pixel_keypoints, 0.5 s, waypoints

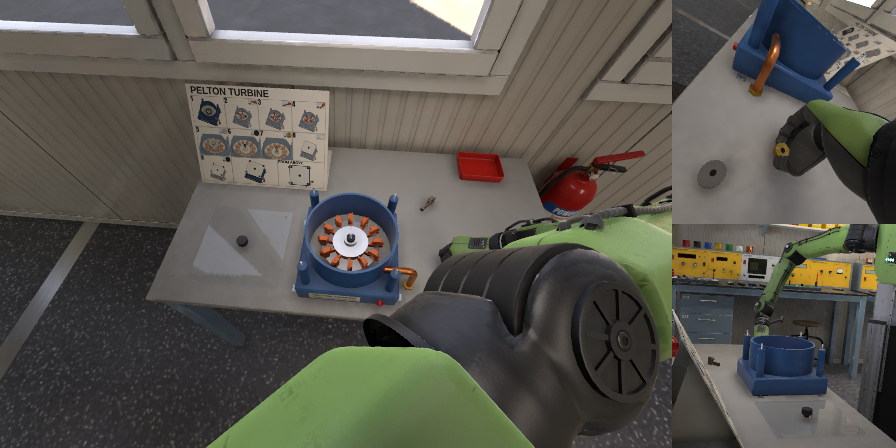R 324 116 791, 0 54 84, -91 -35 22, 17, tips 15 31 124, 25 63 125, 6 63 125, -10 41 59. Base. Head -37 57. Camera 747, 0 -54 -84

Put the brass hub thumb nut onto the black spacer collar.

R636525475623559480614555476t502520493i498490496m500491496r500501498 B500500500
